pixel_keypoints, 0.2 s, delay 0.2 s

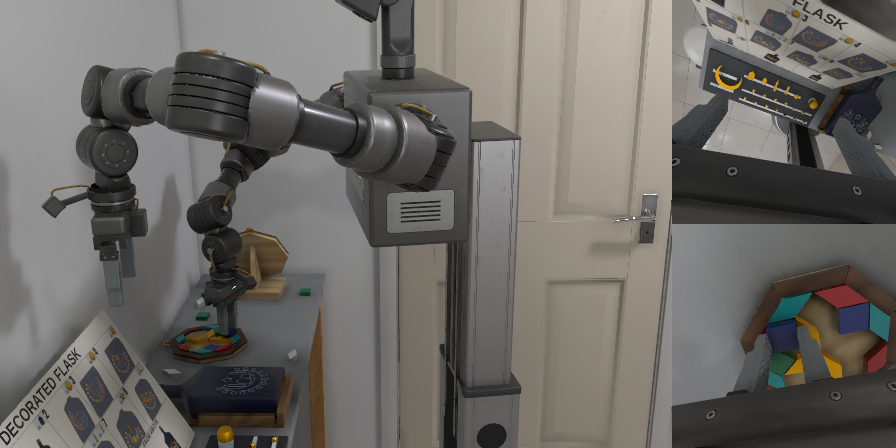R -261 249 1848, 3 96 29, -43 28 -86, 28. L -326 91 1165, 3 96 29, -10 -29 95, 110. Base. Camera 814, -3 -96 -29

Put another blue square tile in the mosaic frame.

R390586501398650499389659502 L278474500 B500500500
